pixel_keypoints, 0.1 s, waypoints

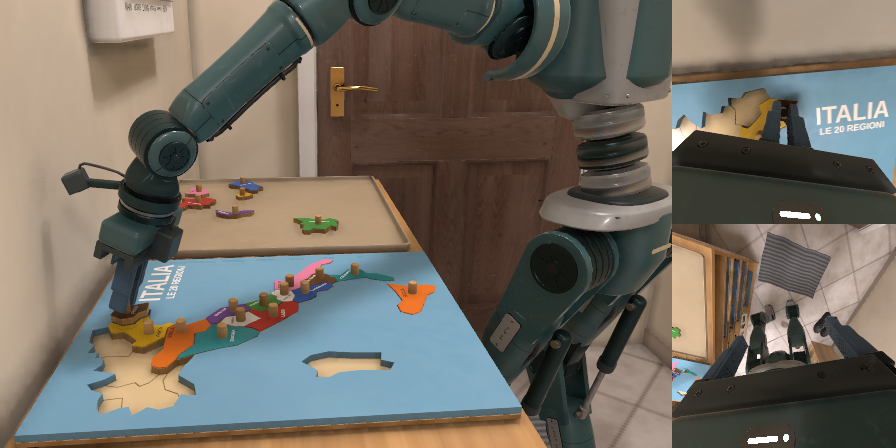R 370 -413 1364, 0 95 32, 81 -19 55, 110. L -262 91 759, -34 86 37, 22 -31 93, 10. Base. Camera 375, 0 -95 -32

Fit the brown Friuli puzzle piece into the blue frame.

R669140500 L310483500293604495284614507 B500500500
